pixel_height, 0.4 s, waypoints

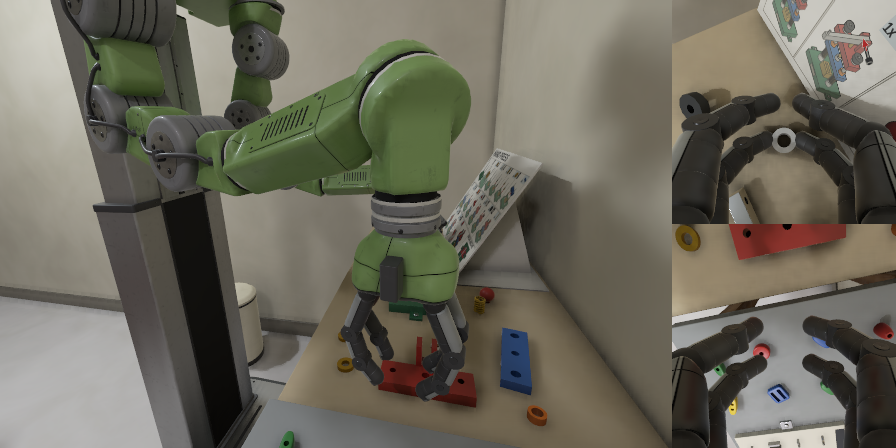R 56 235 268, 0 100 0, 90 0 -44, 31, tips 18 -24 147, 18 23 146, -18 24 147, -18 -23 147. L 276 319 921, 46 76 45, 70 0 -72, 9, tips 19 14 145, 18 -11 144, -18 -16 146, -18 17 146. Base. Camera 345, -2 28 96, 100 6 0

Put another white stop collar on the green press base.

R403365110499499499501i500500500m500500500r500500500 L431231028500500500491t500490496i500513495m500519492r500480492 B500500500
